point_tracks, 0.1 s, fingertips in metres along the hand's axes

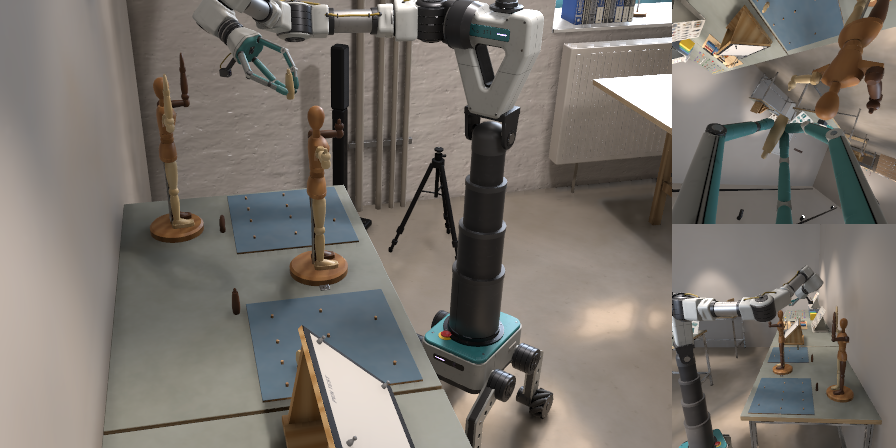R -100 -307 1769, 67 65 -36, 69 -35 63, 12, tips 0 -23 200, 6 4 200, -6 4 200. Base. Camera 1050, 0 -88 -47
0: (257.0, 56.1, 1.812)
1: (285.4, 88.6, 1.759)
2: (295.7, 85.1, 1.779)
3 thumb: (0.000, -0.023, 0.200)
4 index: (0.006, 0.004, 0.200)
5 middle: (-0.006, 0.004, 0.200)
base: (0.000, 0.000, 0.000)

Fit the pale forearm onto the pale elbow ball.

0: (265.5, 65.7, 1.802)
1: (296.4, 96.9, 1.749)
2: (302.8, 94.7, 1.762)
3 thumb: (0.000, -0.012, 0.197)
4 index: (0.003, -0.005, 0.197)
5 middle: (-0.003, -0.004, 0.198)
